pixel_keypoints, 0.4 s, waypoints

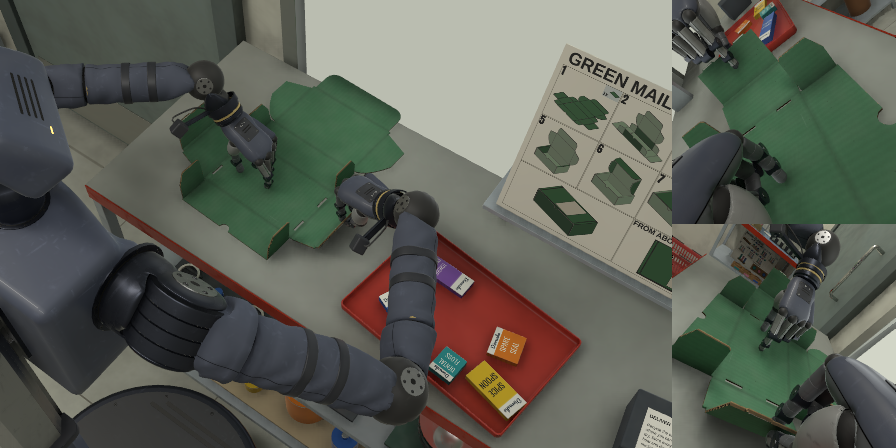R 18 -12 1574, -17 38 91, -63 -75 20, 0, tips 15 38 124, 19 51 125, 6 43 66, -10 40 59, -21 40 53. L -162 -95 1698, 1 56 83, -82 -47 33, 35, tips 15 -12 124, 15 -80 125, 6 -44 72, -10 -40 64, -21 -40 58. Base. Camera 1370, 1 -56 -83

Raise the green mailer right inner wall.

R478374505484446494475433499t502514495i501483493m500501497r500501499l500500498 L411379511407427509425444511t500498500i501500501m500500499r500500500l500500500 B500500500
